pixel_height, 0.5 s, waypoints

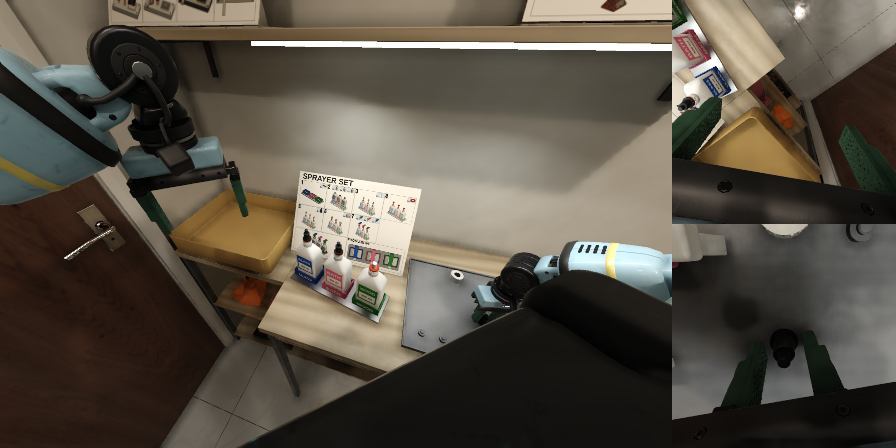R 421 615 314, 0 100 0, -100 0 10, 34. L -220 235 298, 0 100 0, -93 0 -37, 110. Base. Camera 640, 0 65 76, 100 0 0

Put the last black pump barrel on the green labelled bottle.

R483317025500500500466 L205215405 B500500500
